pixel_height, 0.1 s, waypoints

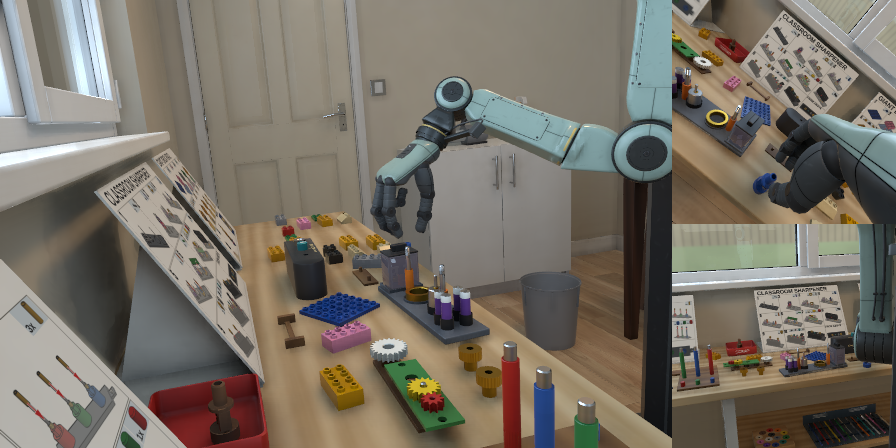R 118 230 988, 0 100 0, -95 0 -30, 32, tips 20 31 149, 31 82 150, 8 82 150, -13 49 80. Base. Camera 325, -2 21 98, 100 9 0

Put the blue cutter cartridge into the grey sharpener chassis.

R407229087501495500499t500500500m500500500r500500500 B500500500
